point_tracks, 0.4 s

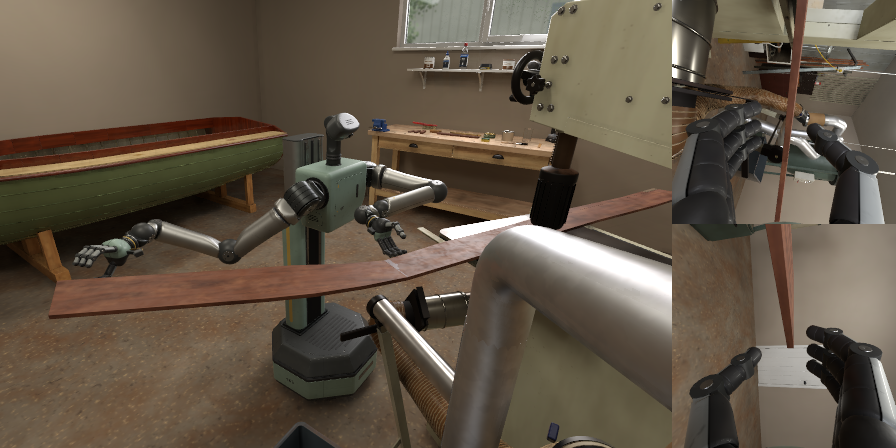R -741 144 1105, -25 47 -84, -2 -87 -49, 53, tips 0 -36 145, 23 34 146, 0 35 147, -23 34 147. L 231 72 1321, 51 47 -72, 9 -87 -49, 53, tips 0 36 145, 23 -34 147, 0 -34 147, -23 -34 147. Camera 1496, 2 -92 -38
0: (117.9, 249.7, 1.206)
1: (91.9, 280.8, 1.123)
2: (83.6, 261.2, 1.088)
3: (0.000, -0.036, 0.145)
4: (0.023, 0.034, 0.146)
5: (0.000, 0.035, 0.147)
6: (-0.023, 0.034, 0.147)
10: (379.3, 227.3, 1.408)
11: (401.2, 234.6, 1.303)
12: (397.6, 251.5, 1.339)
13: (0.000, 0.036, 0.145)
14: (0.023, -0.034, 0.147)
15: (0.000, -0.034, 0.147)
16: (-0.023, -0.034, 0.147)

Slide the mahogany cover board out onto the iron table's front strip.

0: (118.1, 250.1, 1.206)
1: (92.3, 281.3, 1.123)
2: (84.0, 261.7, 1.087)
4: (0.023, 0.034, 0.147)
5: (0.000, 0.034, 0.147)
6: (-0.023, 0.033, 0.147)
10: (379.4, 227.5, 1.408)
11: (401.3, 234.7, 1.303)
12: (397.6, 251.8, 1.339)
13: (0.000, 0.037, 0.145)
14: (0.023, -0.035, 0.147)
15: (0.000, -0.035, 0.147)
